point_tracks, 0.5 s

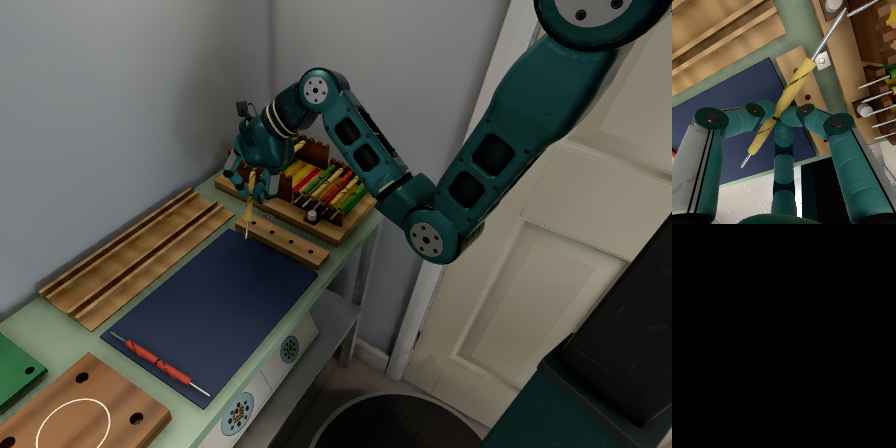R -146 -57 827, -26 65 71, 96 14 23, 4, tips 0 -19 152, 5 3 150, -6 4 148. Base. Camera 653, 10 -73 -67
0: (265.0, 140.1, 0.742)
1: (248.1, 190.5, 0.824)
2: (261.5, 192.6, 0.830)
3: (0.000, -0.019, 0.152)
4: (0.005, 0.003, 0.150)
5: (-0.006, 0.004, 0.148)
base: (0.000, 0.000, 0.000)

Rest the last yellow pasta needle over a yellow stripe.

0: (309.2, 105.5, 0.845)
1: (285.1, 146.7, 0.934)
2: (298.5, 155.0, 0.933)
3: (0.000, 0.007, 0.138)
4: (-0.019, -0.011, 0.129)
5: (0.013, -0.008, 0.131)
